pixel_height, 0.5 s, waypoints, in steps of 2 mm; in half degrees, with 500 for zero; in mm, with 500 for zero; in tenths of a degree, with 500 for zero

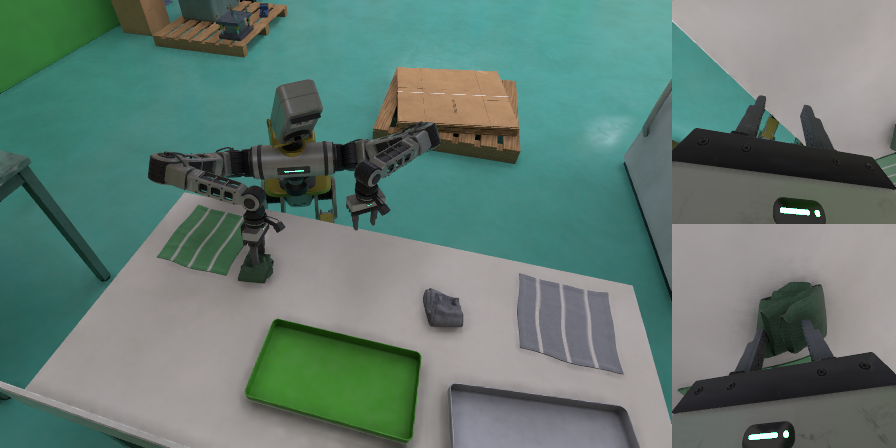R -254 974 758, -4 97 -26, -17 -26 -95, 50. L 87 910 836, 0 100 0, -93 0 -36, 50. Base. Camera 1822, 0 74 68, 100 0 0

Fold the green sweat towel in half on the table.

R258253434500500500500 L360227455500477500500 B500500500
